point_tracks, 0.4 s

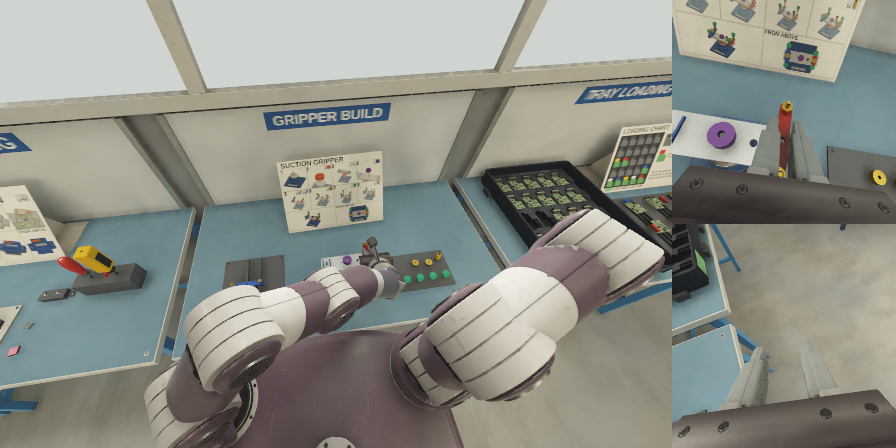R 491 285 650, 67 49 57, -7 79 -60, 39. L 110 98 864, -13 -25 96, 99 -13 10, 15. Base. Camera 889, 0 -60 -80
0: (511.9, 320.7, 0.582)
1: (519.9, 321.3, 0.668)
2: (528.8, 345.4, 0.632)
10: (377.1, 266.0, 0.749)
11: (372.0, 250.8, 0.866)
12: (362.1, 252.2, 0.863)
base: (0.000, 0.000, 0.000)

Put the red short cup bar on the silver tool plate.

0: (511.8, 320.7, 0.583)
1: (519.9, 321.3, 0.668)
2: (528.8, 345.3, 0.633)
10: (376.8, 267.6, 0.758)
11: (369.7, 252.6, 0.874)
12: (364.0, 253.4, 0.872)
